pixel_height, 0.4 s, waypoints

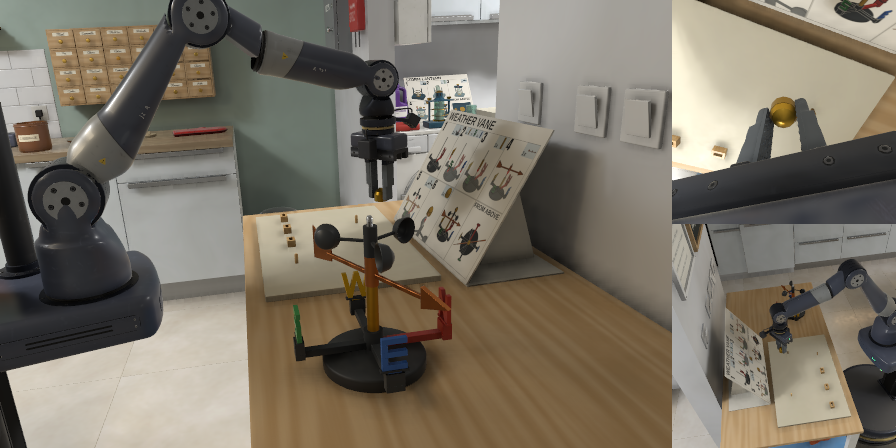R 77 266 1044, 1 100 1, 72 0 -70, 26. Base. Camera 399, -2 30 95, 100 5 0

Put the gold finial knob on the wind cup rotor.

R377182185499457500474 B500500500
